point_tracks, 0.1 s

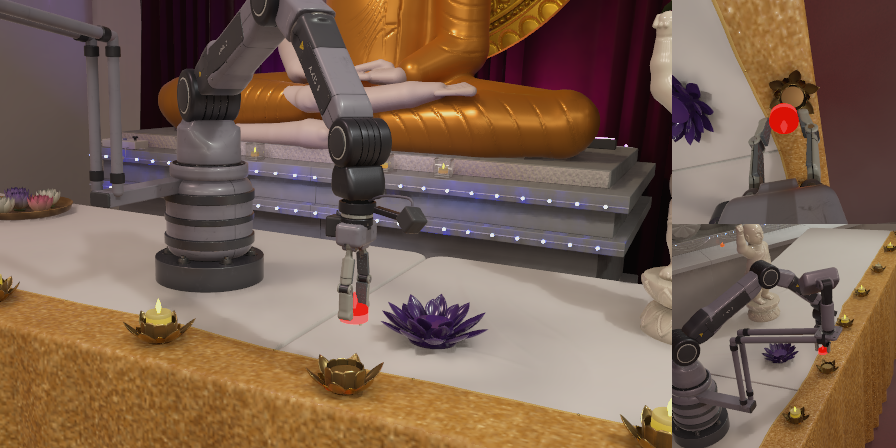R 23 97 922, -3 98 21, -45 17 -87, 35. Camera 396, 3 -98 -21
0: (356.4, 206.6, 0.898)
1: (362.6, 295.4, 0.946)
2: (343.5, 307.1, 0.898)

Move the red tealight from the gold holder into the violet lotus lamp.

0: (367.4, 193.8, 0.913)
1: (372.0, 282.4, 0.959)
2: (355.6, 292.1, 0.916)
